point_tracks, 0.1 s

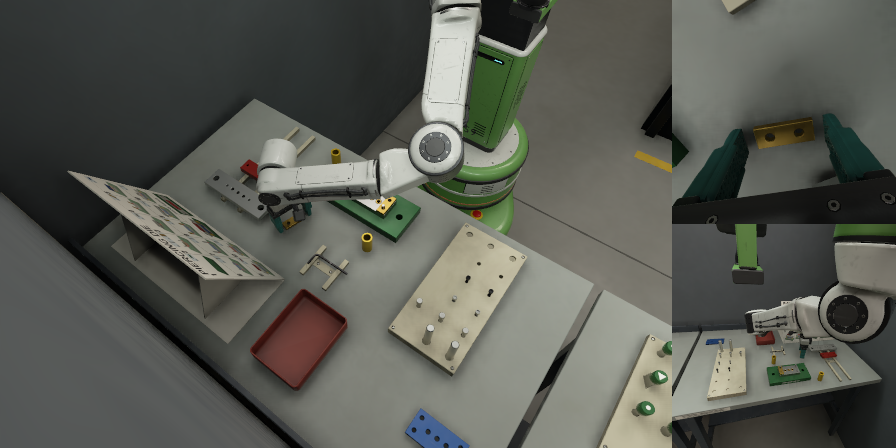R -108 -15 1168, 6 53 85, -82 52 -26, 74. Base. Camera 993, -6 -53 -85
0: (284.4, 188.8, 1.066)
1: (307.3, 207.5, 1.180)
2: (276.0, 226.6, 1.156)
base: (0.000, 0.000, 0.000)

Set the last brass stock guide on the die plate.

0: (284.8, 190.2, 1.070)
1: (307.5, 208.7, 1.184)
2: (276.3, 227.7, 1.160)
